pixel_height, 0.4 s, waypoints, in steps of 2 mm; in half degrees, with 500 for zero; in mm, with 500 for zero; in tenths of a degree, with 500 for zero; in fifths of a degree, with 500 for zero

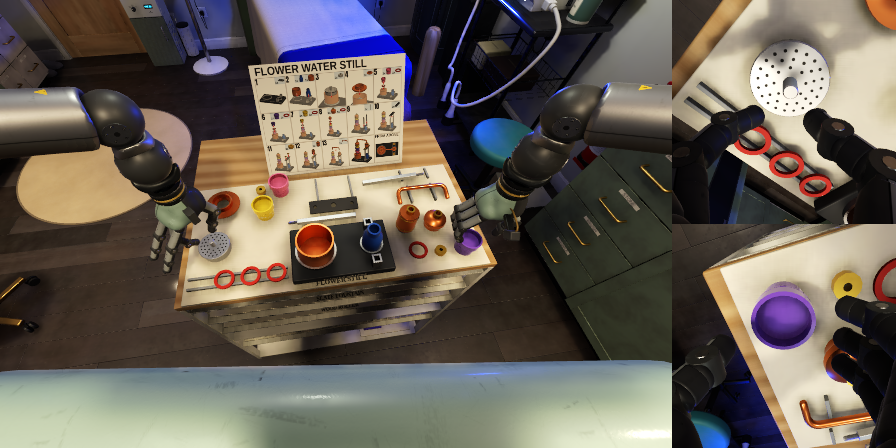R 330 558 340, 0 100 0, -100 0 5, 69, tips 0 -44 145, 23 42 146, 0 43 146, -23 43 147. L -307 559 330, 0 100 0, 65 0 76, 27, tips 0 23 145, 23 -103 129, 0 -21 147, -23 -100 131. Base. Head -1 57. Camera 1518, 0 84 54, 100 0 0

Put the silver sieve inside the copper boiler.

R477229480500500500501t500499500i500500500m500500500r500500500 L204235474500500500501t500499500i500500500m500501500r500498498 B500500500 E500499
